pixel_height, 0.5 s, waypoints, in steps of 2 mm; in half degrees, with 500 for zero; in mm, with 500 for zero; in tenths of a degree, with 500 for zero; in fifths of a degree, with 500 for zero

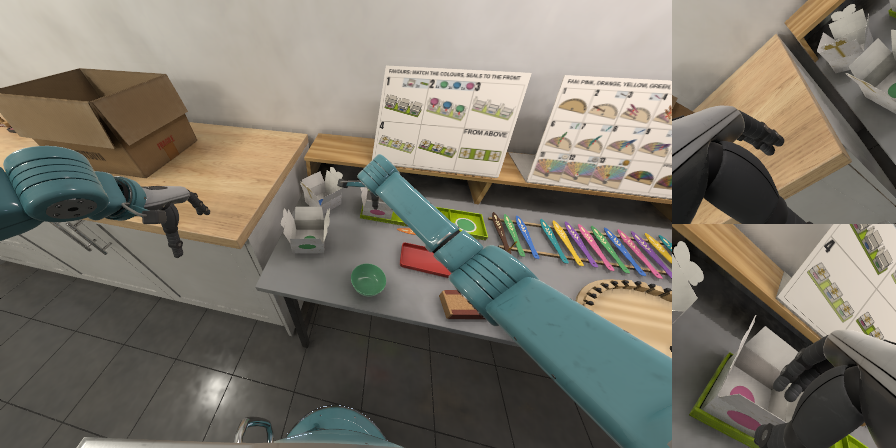R 131 454 530, 7 99 14, 40 -16 90, 37, tips 15 21 124, 21 72 125, 4 72 125. L -309 358 320, 0 100 0, -3 0 -100, 96, tips 15 12 123, 21 -106 124, 4 -106 125. Base. Head 2 47. Camera 1360, 0 73 68, 100 0 0

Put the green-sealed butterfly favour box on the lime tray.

R352203472500486500501t500500499i500500500m500500500 L191228501500500500500 B500500500 E497500
